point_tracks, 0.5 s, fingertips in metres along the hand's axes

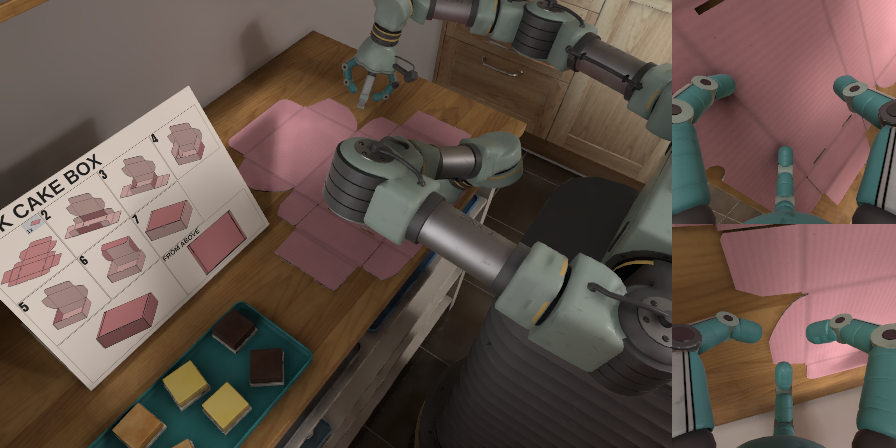R 60 -280 1201, -25 66 70, -92 6 -39, 44, tips 0 -30 133, 26 15 132, -26 15 132. L 140 -60 1060, -50 19 85, -62 -76 -19, 99, tips 0 58 147, 51 -28 147, -51 -27 147. Base. Camera 1686, 1 -62 -78
0: (378.3, 51.2, 1.117)
1: (374.4, 99.0, 1.214)
2: (348.9, 98.2, 1.189)
3 thumb: (0.000, -0.030, 0.133)
4 index: (0.026, 0.015, 0.132)
5 middle: (-0.026, 0.015, 0.132)
10: (446.1, 177.2, 0.958)
11: (387.5, 169.3, 1.048)
12: (422.9, 215.9, 1.071)
13 thumb: (0.000, 0.058, 0.147)
14 index: (0.051, -0.028, 0.147)
15 middle: (-0.051, -0.027, 0.147)
base: (0.000, 0.000, 0.000)

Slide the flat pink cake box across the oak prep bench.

0: (376.8, 51.7, 1.119)
1: (373.1, 99.4, 1.216)
2: (347.6, 98.7, 1.191)
5 middle: (-0.026, 0.016, 0.133)
10: (448.4, 179.6, 0.958)
11: (388.2, 170.0, 1.047)
12: (426.5, 220.2, 1.072)
14 index: (0.052, -0.039, 0.146)
15 middle: (-0.052, -0.038, 0.146)
